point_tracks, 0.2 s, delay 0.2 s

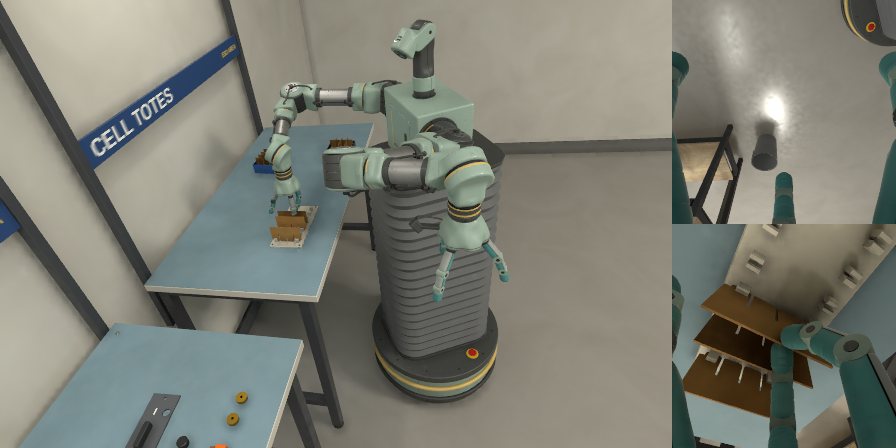R -157 -47 1553, 14 79 60, 97 1 -25, 52, tips 0 -87 145, 7 2 144, -7 2 144. L 258 99 872, 14 79 59, -24 -55 80, 142, tips 0 82 147, 71 -41 147, -71 -41 147. Base. Camera 934, -14 -79 -59
0: (285.2, 182.4, 1.481)
1: (283.1, 210.1, 1.562)
2: (301.6, 210.1, 1.544)
3: (0.000, -0.087, 0.145)
4: (0.007, 0.002, 0.144)
5: (-0.007, 0.002, 0.144)
10: (462.4, 225.1, 0.801)
11: (442.8, 247.4, 0.936)
12: (480.4, 298.5, 0.807)
13: (0.000, 0.082, 0.147)
14: (0.071, -0.041, 0.147)
15: (-0.071, -0.041, 0.147)
base: (0.000, 0.000, 0.000)

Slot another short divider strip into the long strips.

0: (285.2, 182.4, 1.481)
1: (283.2, 210.0, 1.562)
2: (301.5, 210.1, 1.544)
4: (-0.006, 0.003, 0.138)
5: (0.006, 0.003, 0.138)
10: (462.3, 225.1, 0.801)
11: (442.8, 247.5, 0.937)
12: (480.4, 298.5, 0.807)
